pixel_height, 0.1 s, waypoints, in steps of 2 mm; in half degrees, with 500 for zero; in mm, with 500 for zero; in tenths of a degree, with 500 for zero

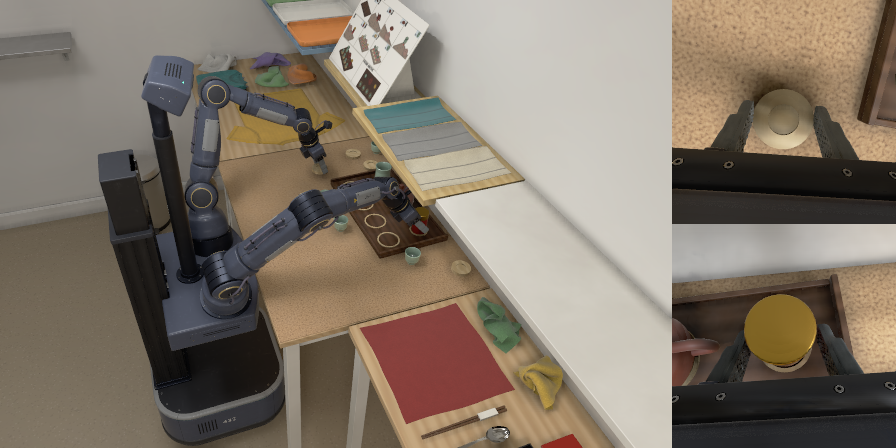R 313 1146 1349, 60 77 21, 34 -1 -94, 64. L -20 1161 1682, 30 94 16, 47 0 -88, 59. Base. Camera 1993, 2 65 76, 100 -3 0

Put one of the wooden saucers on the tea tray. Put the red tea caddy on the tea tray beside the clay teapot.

R416219429500500500500 L320162422501499500496 B500500500
